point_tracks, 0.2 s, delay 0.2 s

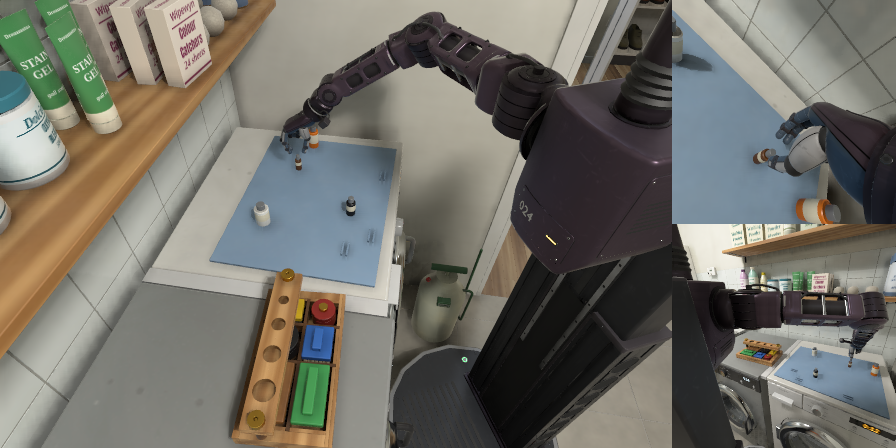R -108 -208 1138, 1 69 72, -99 -8 9, 25, tips 12 21 105, 20 58 105, 5 59 105, -8 34 56, -17 33 50. Base. Camera 1603, -1 -69 -72
0: (292.6, 109.6, 1.051)
1: (304.0, 148.7, 1.136)
2: (288.1, 147.6, 1.140)
3: (0.012, 0.021, 0.105)
4: (0.020, 0.058, 0.105)
5: (0.005, 0.059, 0.105)
6: (-0.008, 0.034, 0.056)
7: (-0.017, 0.033, 0.050)
base: (0.000, 0.000, 0.000)

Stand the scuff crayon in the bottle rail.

0: (293.3, 117.8, 1.070)
1: (305.7, 155.8, 1.154)
2: (287.5, 154.6, 1.158)
3: (0.012, 0.017, 0.105)
4: (0.020, 0.062, 0.105)
5: (0.005, 0.062, 0.105)
